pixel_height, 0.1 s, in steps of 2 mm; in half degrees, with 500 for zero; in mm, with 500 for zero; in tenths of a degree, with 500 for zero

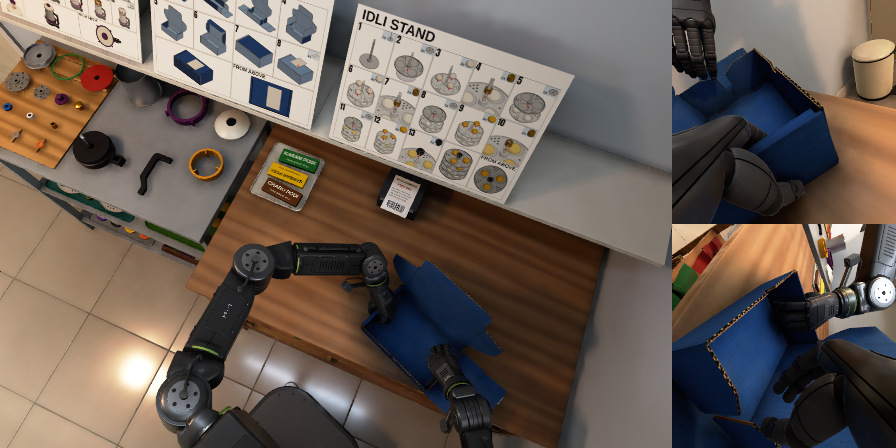R 269 1234 112, 36 88 32, -67 1 74, 23, tips 12 21 104, 18 56 105, 4 56 105, -10 56 102, -24 58 92. L 105 1303 238, -20 97 -15, -67 -2 74, 5, tips 15 -32 104, 18 -49 105, 3 -49 105, -10 -49 101, -24 -48 92. Base. Camera 2122, 0 93 36, 100 0 0

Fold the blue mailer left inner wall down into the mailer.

R448365455487502521499t500501501i500500500m500500500r500501500l501501500 L373316405498499502495t498488496i500505498m500502499r500501499l501501499 B500500500
